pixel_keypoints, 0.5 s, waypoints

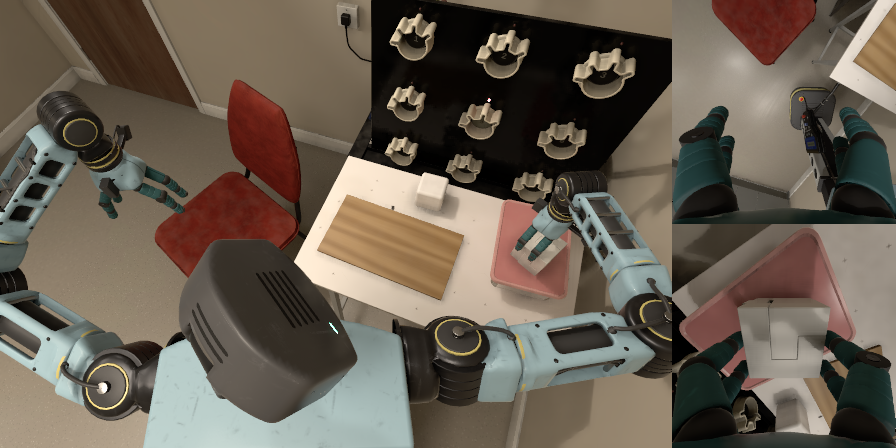R 488 39 940, 8 48 87, -77 59 -25, 74, tips 19 -45 131, 19 46 131, -19 45 131, -19 -45 131. L -368 -41 759, 8 49 87, 100 -7 -5, 112, tips 19 66 131, 19 -66 131, -19 -66 131, -19 66 131. Base. Camera 1020, -8 -49 -87

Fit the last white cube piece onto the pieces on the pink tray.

R720485501715500505683545497t500486500i500513500m500513500r500486500 L276410500344463500279471500 B500500500
